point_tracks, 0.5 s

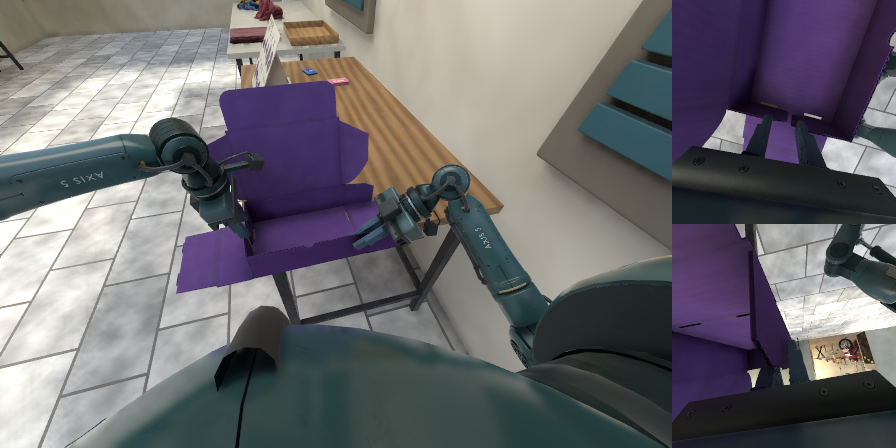R 48 34 525, -78 52 35, 24 77 -60, 12. L -199 2 523, 11 54 83, 28 79 -55, 33. Base. Head -14 49. Camera 1254, 0 -66 -75
0: (406.8, 208.6, 0.483)
1: (355.1, 233.1, 0.535)
2: (359.6, 245.2, 0.515)
10: (211.7, 186.5, 0.423)
11: (242.4, 234.0, 0.509)
12: (240.7, 214.3, 0.538)
base: (0.000, 0.000, 0.000)
head: (-0.251, 0.851)

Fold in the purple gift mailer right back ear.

0: (420.0, 200.6, 0.472)
1: (365.5, 225.4, 0.526)
2: (371.4, 239.7, 0.503)
10: (212.7, 189.2, 0.427)
11: (242.7, 236.3, 0.512)
12: (241.1, 216.4, 0.542)
